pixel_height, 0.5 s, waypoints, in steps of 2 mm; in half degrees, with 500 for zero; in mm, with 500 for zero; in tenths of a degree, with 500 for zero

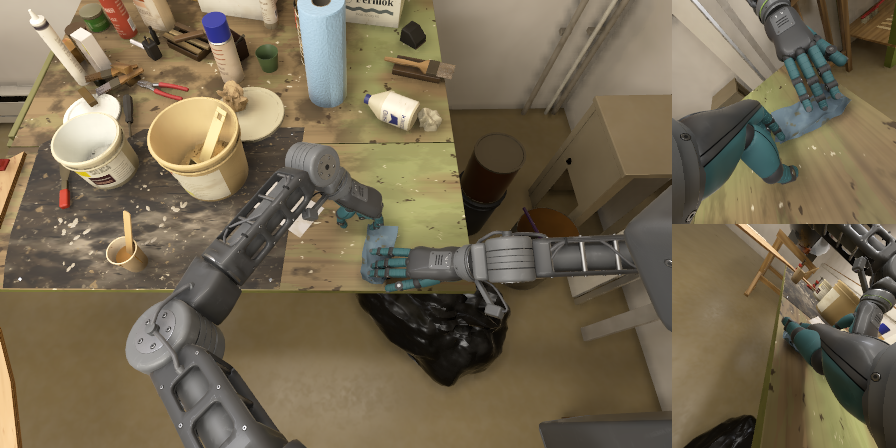R 135 793 273, -12 99 11, -97 -14 20, 18, tips 56 104 74, 27 139 102, 6 134 119, -17 145 98. L 22 769 390, -10 99 2, -99 -10 5, 30, tips 15 -16 124, 14 -78 125, 7 -44 75, -10 -40 66. Base. Camera 1587, -3 89 46, 100 4 0

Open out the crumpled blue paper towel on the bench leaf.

R427262412499510498509t500500500i499504495m498515488r500500500 L358226407500499500502t500500500i500495500m500500499r500500499 B500500500
